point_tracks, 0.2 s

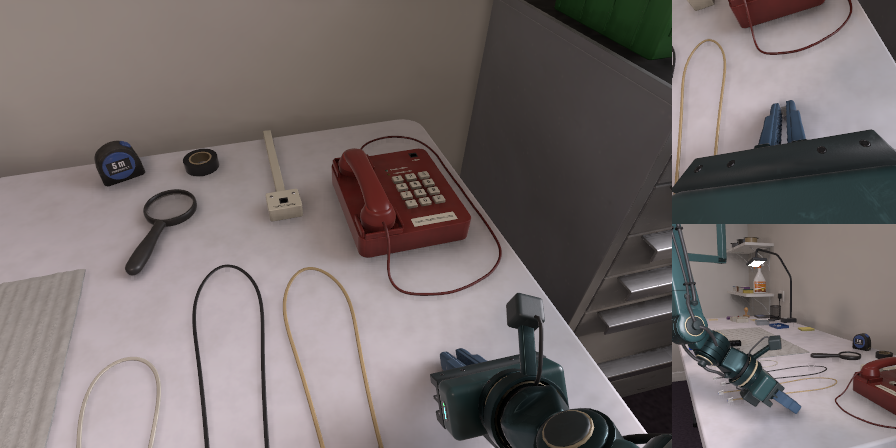R 137 157 523, -14 -1 99, 98 -16 14, 9. Camera 489, -3 -74 -67
0: (510.4, 402.6, 0.404)
1: (443.7, 363.3, 0.521)
2: (467.3, 358.1, 0.525)

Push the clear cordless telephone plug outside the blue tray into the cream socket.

0: (507.9, 374.8, 0.401)
1: (448.0, 357.8, 0.518)
2: (464.7, 354.2, 0.521)
